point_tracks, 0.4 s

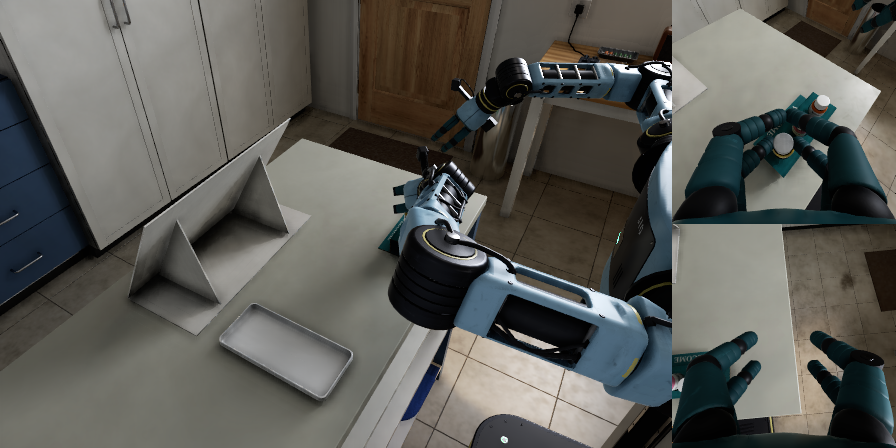R 280 -220 1181, -46 41 79, 59 -53 61, 54, tips 19 -35 131, 19 35 131, -19 35 131, -19 -35 131. L 164 -53 1014, -12 5 99, 98 -12 12, 0, tips 19 8 128, 19 -5 126, -19 -17 131, -19 16 131. Base. Camera 757, -1 -76 -65
0: (479.7, 106.7, 1.087)
1: (439.6, 141.6, 1.159)
2: (452.6, 129.5, 1.204)
3: (0.019, -0.035, 0.131)
4: (0.019, 0.035, 0.131)
5: (-0.019, 0.035, 0.131)
6: (-0.019, -0.035, 0.131)
10: (428.4, 192.4, 0.895)
11: (415.4, 198.0, 1.016)
12: (406.4, 199.0, 1.013)
13: (0.019, 0.008, 0.128)
14: (0.019, -0.005, 0.126)
15: (-0.019, -0.017, 0.131)
16: (-0.019, 0.016, 0.131)
base: (0.000, 0.000, 0.000)

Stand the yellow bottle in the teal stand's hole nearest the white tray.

0: (479.7, 106.7, 1.087)
1: (439.5, 141.6, 1.159)
2: (452.6, 129.5, 1.204)
10: (427.8, 197.1, 0.903)
11: (414.9, 202.1, 1.023)
12: (406.0, 203.2, 1.021)
13: (0.019, 0.006, 0.127)
14: (0.019, -0.001, 0.125)
15: (-0.019, -0.001, 0.124)
16: (-0.019, 0.000, 0.124)
